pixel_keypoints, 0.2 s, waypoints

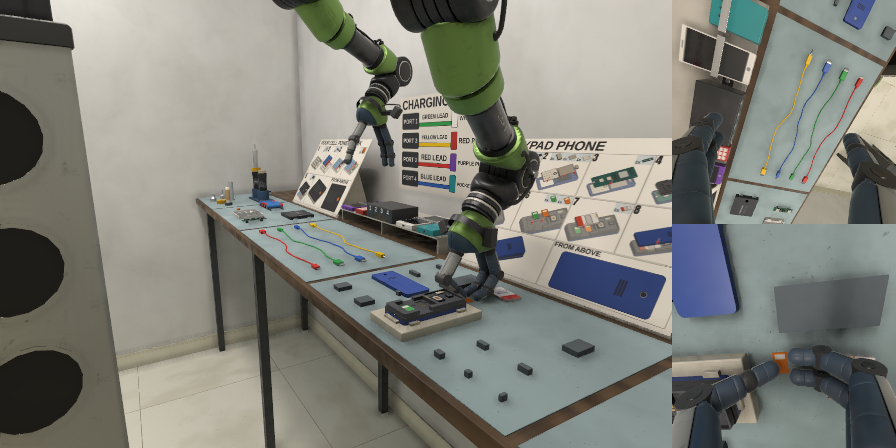R 224 129 702, -2 98 18, 89 -7 45, 9, tips 0 -13 129, 12 12 130, -12 12 130. L 84 -162 1035, -5 99 14, -74 6 -67, 126, tips 0 75 145, 12 -74 147, -12 -74 147. Base. Camera 280, -2 -98 -21

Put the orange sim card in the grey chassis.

R635510500622614498636609502t500500500i500501501m500501500 L535330501512401500551405500 B500500500
